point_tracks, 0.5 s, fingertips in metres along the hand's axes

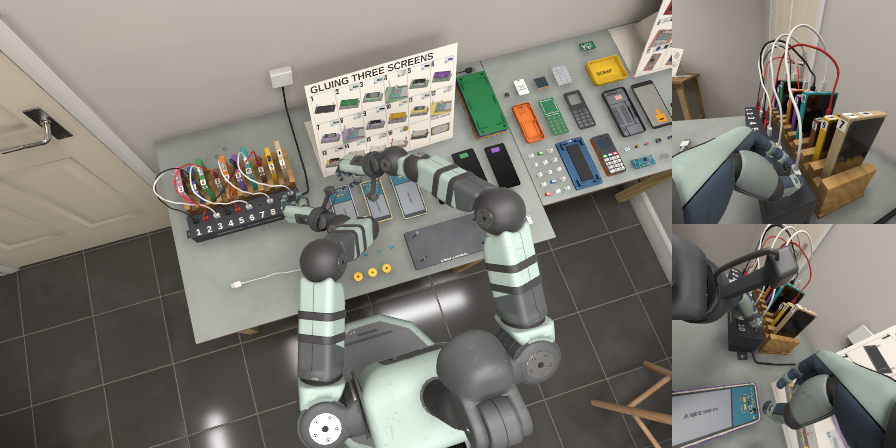R 29 -116 1210, -11 41 91, -85 -51 13, 11, tips 12 23 104, 13 56 105, 5 36 62, -8 34 55. L -125 -78 1220, -24 -60 76, 96 -27 10, 5, tips 12 -26 105, 14 -49 106, 5 -38 53, -9 -37 47. Base. Camera 1253, 2 -26 -96
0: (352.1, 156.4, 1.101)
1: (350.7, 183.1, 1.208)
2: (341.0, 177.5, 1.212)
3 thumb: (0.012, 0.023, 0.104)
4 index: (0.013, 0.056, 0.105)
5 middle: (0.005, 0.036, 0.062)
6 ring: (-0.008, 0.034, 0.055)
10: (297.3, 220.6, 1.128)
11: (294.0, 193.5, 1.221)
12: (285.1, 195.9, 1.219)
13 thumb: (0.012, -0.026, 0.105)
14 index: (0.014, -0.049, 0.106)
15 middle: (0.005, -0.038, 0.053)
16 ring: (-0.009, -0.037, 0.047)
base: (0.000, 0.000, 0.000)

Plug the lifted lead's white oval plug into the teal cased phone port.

0: (352.1, 156.4, 1.101)
1: (350.6, 183.1, 1.208)
2: (341.0, 177.5, 1.212)
5 middle: (0.005, 0.036, 0.063)
10: (299.0, 220.3, 1.131)
11: (292.8, 193.9, 1.224)
12: (285.9, 196.1, 1.221)
13 thumb: (0.013, -0.032, 0.103)
14 index: (0.014, -0.043, 0.103)
15 middle: (0.005, -0.037, 0.054)
16 ring: (-0.009, -0.036, 0.048)
